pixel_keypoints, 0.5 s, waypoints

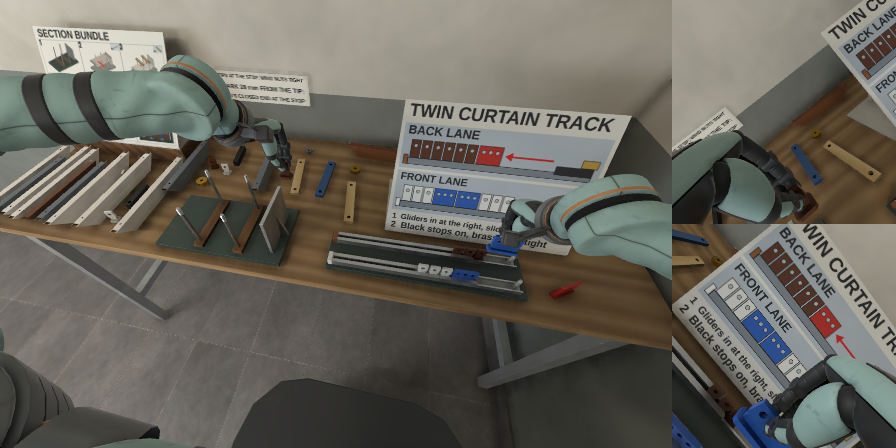R 308 25 478, 8 62 78, 17 -78 60, 0, tips 12 33 104, 18 43 105, 3 43 104. L -98 -111 499, 22 63 75, -23 78 -58, 0, tips 13 -34 104, 18 -46 105, 4 -47 105. Base. Head 12 46. Camera 545, -2 -62 -78

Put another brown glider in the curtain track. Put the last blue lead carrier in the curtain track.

R689514641664574612662561610t501505499i500496498m500498499 L418318500445414503448406497t501491497i500507497m500503499 B500500500 E501500
